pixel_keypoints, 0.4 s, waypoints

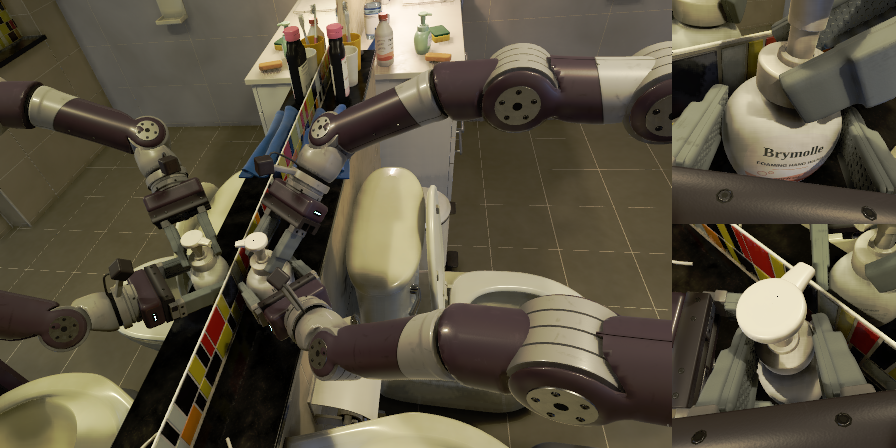R -116 55 705, -50 86 7, -68 -45 58, 43. L -111 91 735, -52 -34 78, 82 -46 34, 82. Camera 616, -13 -71 -69

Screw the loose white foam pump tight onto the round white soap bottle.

R477481452428570496424533503 L466633502453564496415597509
